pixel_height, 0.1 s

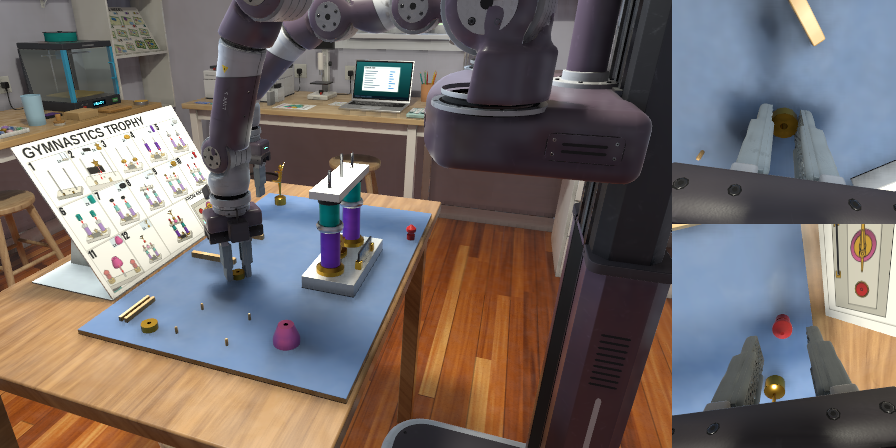R -207 395 1107, 0 100 0, -94 0 34, 42. L -182 438 785, 0 100 0, 90 0 44, 23. Base. Camera 471, 0 40 92, 100 0 0

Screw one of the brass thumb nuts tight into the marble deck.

R250189076 L237258057500500500477 B500500500
